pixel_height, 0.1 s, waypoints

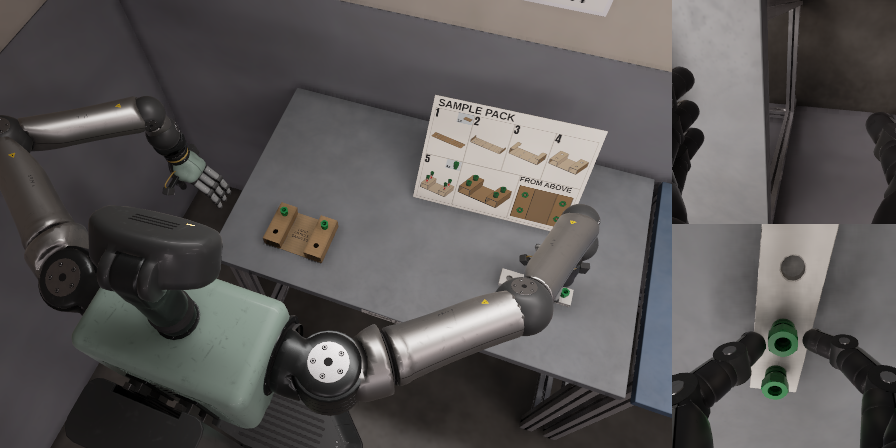R 460 1306 520, 1 100 0, 14 0 99, 25, tips 0 -22 145, 23 100 131, 0 21 146, -23 101 130. L -423 1226 776, 14 99 -6, -90 15 40, 116, tips 0 67 145, 23 -66 147, 0 -66 146, -23 -66 146. Base. Camera 1348, -5 88 48, 100 5 0

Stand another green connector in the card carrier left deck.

R547284042500500500493t500504500i500502498m500496500r500502499 L201190122500500501501t500500501i500499499m500500500r500499501 B500500500
